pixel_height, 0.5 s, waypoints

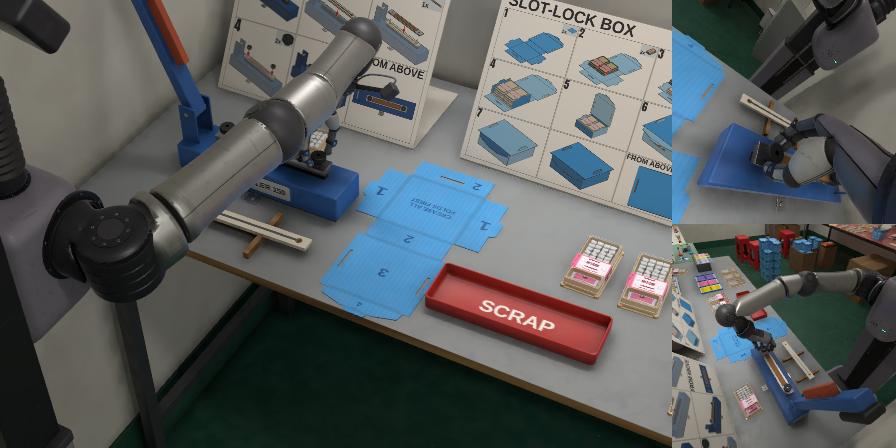R -62 1138 1448, 0 100 0, -82 0 -58, 27, tips 13 20 104, 21 60 105, 5 60 106, -9 36 48. Camera 1239, -2 67 75, 100 3 0

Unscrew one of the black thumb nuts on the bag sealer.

R317153100499506500508t499495500i500504500m501503500r501498507
